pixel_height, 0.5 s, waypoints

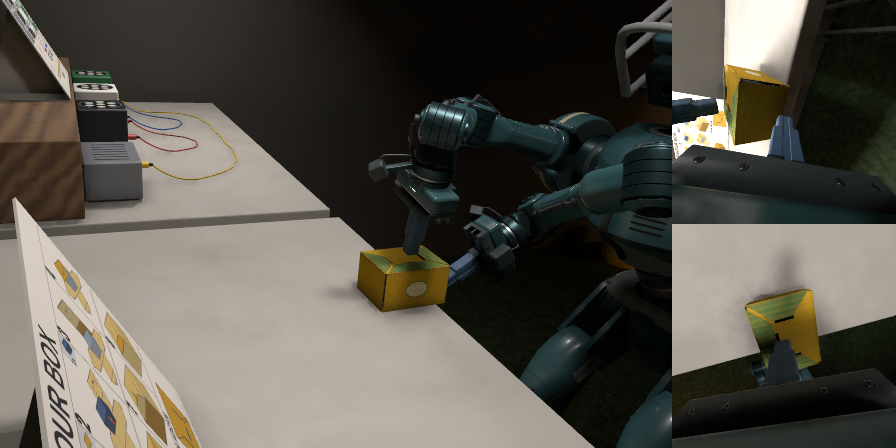R 155 379 916, -7 98 16, -41 -18 90, 0. L 233 456 964, -78 53 -34, 48 85 21, 0. Base. Camera 474, 3 36 93, 100 -9 0

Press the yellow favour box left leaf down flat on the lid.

R409242099496500498500 L446279017500500500501 B500500500
